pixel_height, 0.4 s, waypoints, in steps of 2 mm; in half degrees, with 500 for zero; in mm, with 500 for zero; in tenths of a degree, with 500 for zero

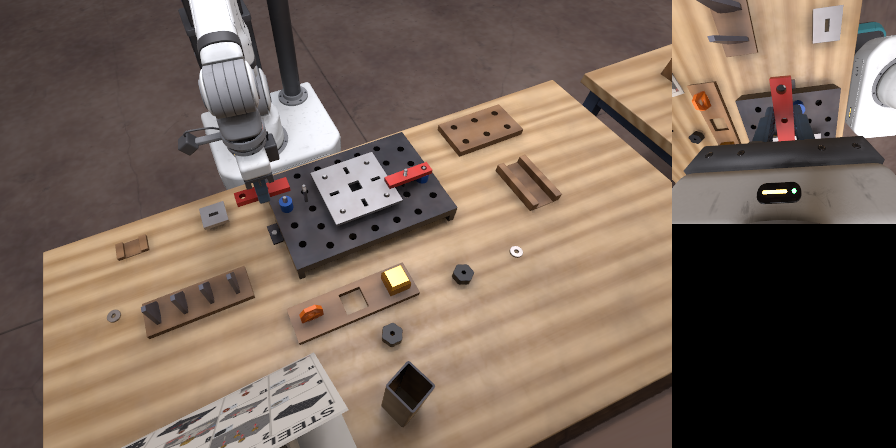R -167 580 467, -1 100 0, -35 0 94, 26. Base. Camera 1522, -4 83 55, 100 5 0

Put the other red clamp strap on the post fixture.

R296174459501500500475 B500500500
